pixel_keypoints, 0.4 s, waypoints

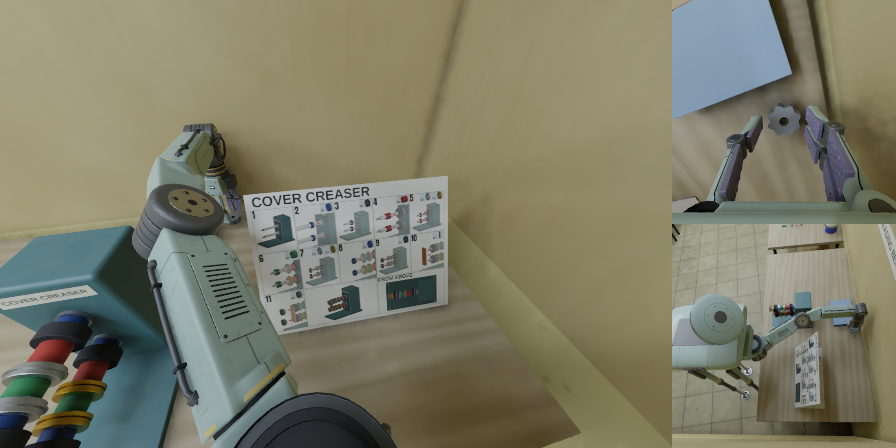R -349 -39 746, 0 76 65, 8 -64 76, 55. Base. Head -12 40. Camera 495, 0 -76 -64

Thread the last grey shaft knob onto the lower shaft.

R385443520 B500500500
